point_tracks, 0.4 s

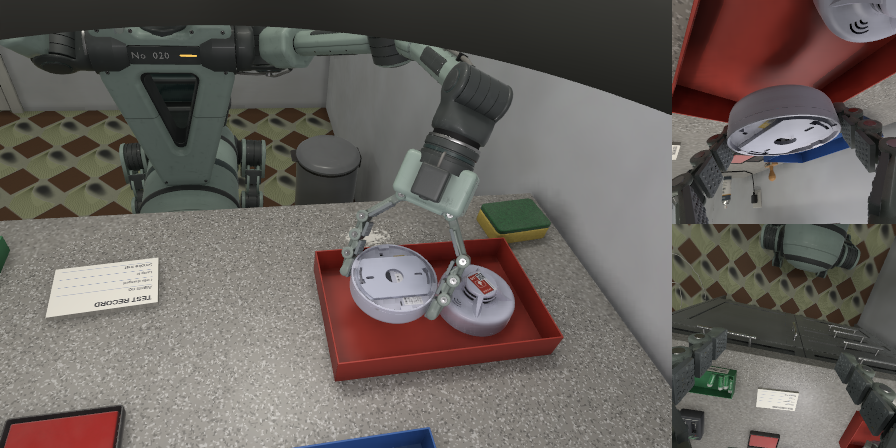R -368 -269 651, -9 72 69, 98 -6 19, 116. L 64 78 558, -38 91 14, 86 41 -31, 99. Camera 1415, 9 -72 -69
0: (40.2, -70.5, 0.568)
1: (15.7, 28.0, 0.638)
2: (122.2, 29.8, 0.664)
10: (429.7, 195.5, 0.541)
11: (434.8, 311.6, 0.540)
12: (345.0, 266.6, 0.577)

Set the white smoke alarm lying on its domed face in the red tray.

0: (40.0, -70.6, 0.568)
1: (15.6, 27.9, 0.638)
2: (122.1, 29.7, 0.664)
10: (426.3, 217.9, 0.566)
11: (427.6, 326.7, 0.567)
12: (349.7, 287.2, 0.600)
